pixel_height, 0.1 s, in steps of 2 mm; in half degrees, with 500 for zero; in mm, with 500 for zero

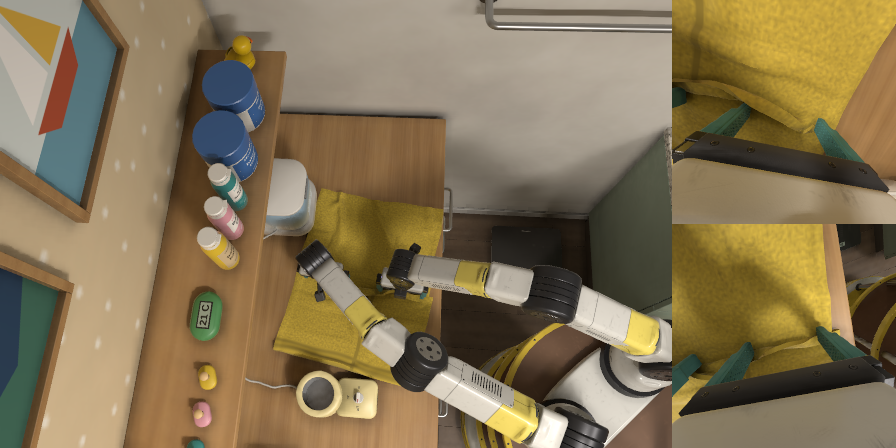R 53 1628 355, 0 100 0, 98 0 -20, 108. L -162 1628 398, 1 100 7, -98 0 20, 109. Camera 2526, -8 94 32, 100 8 0

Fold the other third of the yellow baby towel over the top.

R401288449 L326275449501500500500
